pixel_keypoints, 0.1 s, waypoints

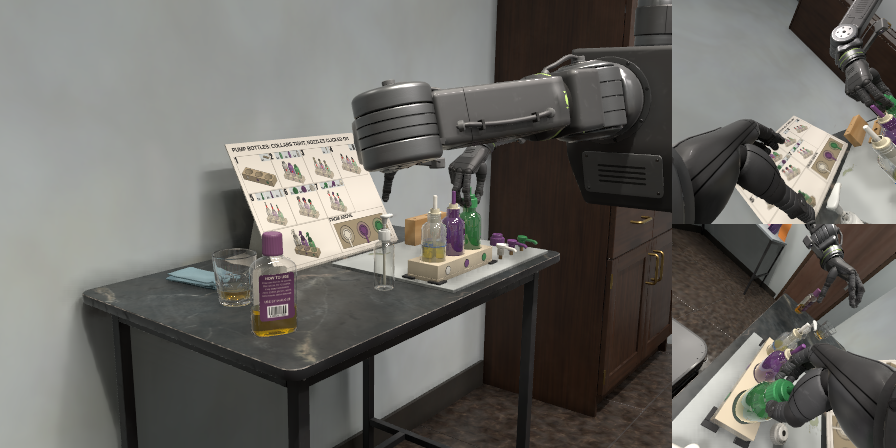R 287 -50 1479, 3 97 23, -72 18 -67, 25, tips 14 21 104, 20 57 105, 5 60 105, -8 35 48, -18 34 44. L 86 -87 1292, -7 62 78, 10 78 -62, 80, tips 13 7 104, 18 -86 105, 3 -85 106, -11 -86 103, -24 -86 87. Base. Camera 397, -1 -98 -20

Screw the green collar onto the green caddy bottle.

R634379500633462496631465500t500528489i498487496m500486495r500500500l500501499 L553359500549457501541402498t501500500i500500500m500500500r500500500l500500500 B500500500
